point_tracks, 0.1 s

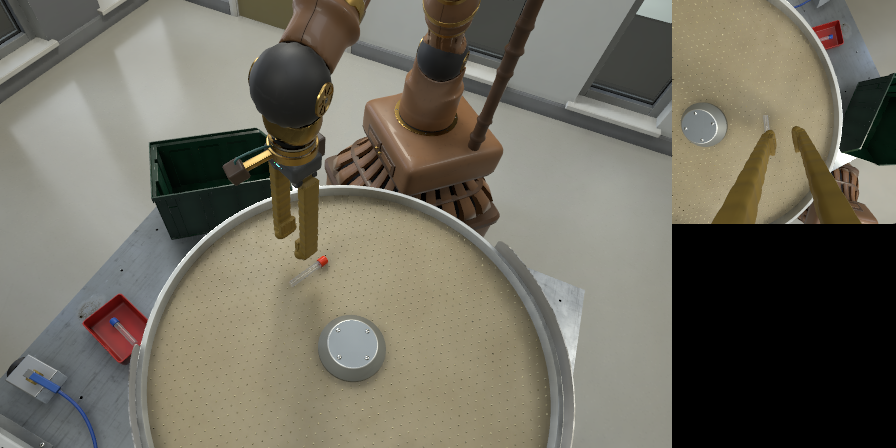R -71 22 780, -6 57 82, -68 -62 39, 33. Camera 990, 6 -58 -81
0: (293.1, 192.5, 0.681)
1: (304.2, 245.2, 0.769)
2: (284.8, 226.0, 0.790)

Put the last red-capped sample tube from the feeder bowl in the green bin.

0: (302.3, 212.9, 0.672)
1: (312.5, 264.8, 0.759)
2: (293.1, 244.6, 0.780)
